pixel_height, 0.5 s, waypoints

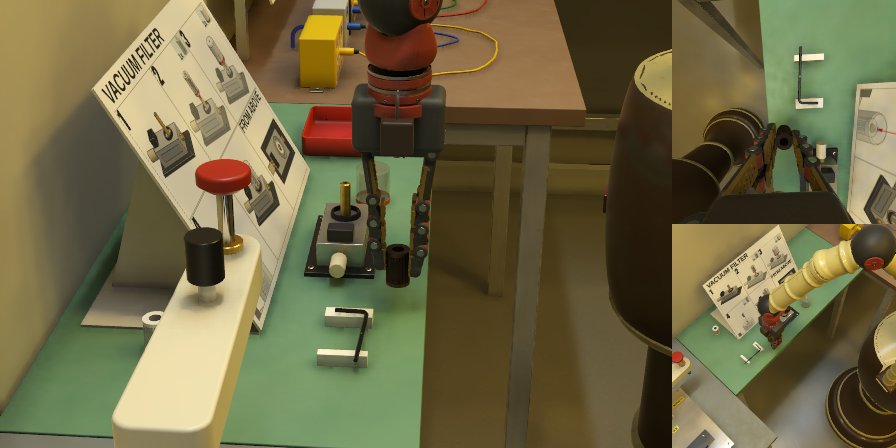R 60 551 1055, 1 100 1, -99 1 10, 24. Camera 616, 0 44 90, 100 1 0

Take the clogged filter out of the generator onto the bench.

R397268043499500500495
